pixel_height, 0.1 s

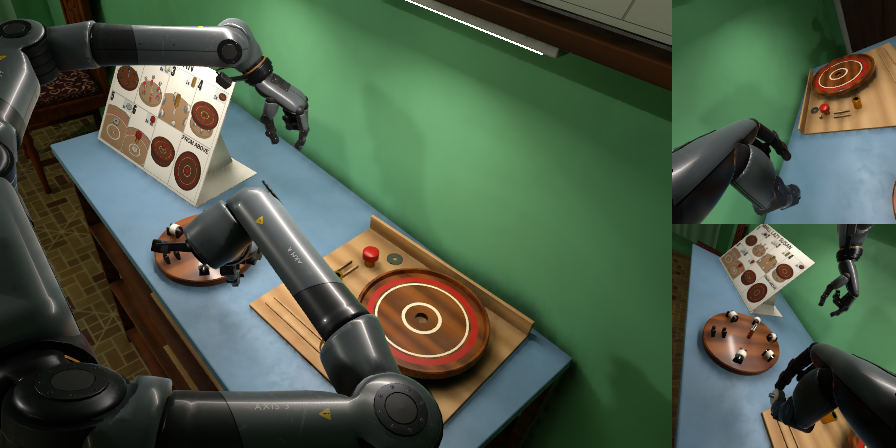R -145 672 645, -1 100 5, 14 -5 99, 6, tips 16 30 123, 25 61 125, 6 45 64, -13 42 57. L -77 584 948, 0 100 0, -99 0 14, 20, tips 17 -21 123, 26 -72 125, 6 -44 75, -13 -40 66. Base. Camera 776, 3 65 76, 100 -4 0

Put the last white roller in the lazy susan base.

R216258103499483499494t504515496i499485494m500500500r500500500 L286138192500500500501t500500500i500500500m500501500r500499499 B500500500
